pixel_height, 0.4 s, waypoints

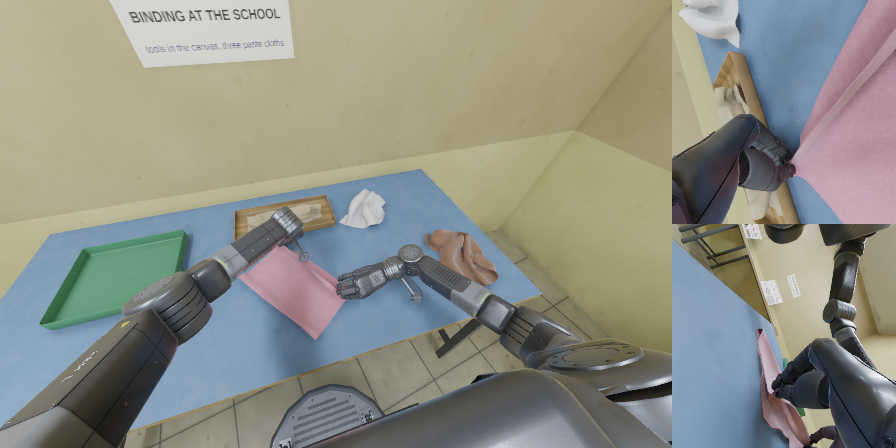R 21 636 317, -74 67 11, -55 -50 -67, 0, tips 12 43 125, 22 47 124, 3 52 126, -12 47 122, -28 49 110. L -189 635 506, -64 76 12, -58 -38 -72, 0, tips 16 -39 124, 21 -50 126, 4 -47 126, -13 -47 122, -28 -49 109. Base. Camera 664, 0 73 69, 100 0 0

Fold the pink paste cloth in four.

R342293028500500500500t505517494i498493497m501494497l500500500 L281243029t500484494i499511496m500503498r500500500l500500500 B500500500
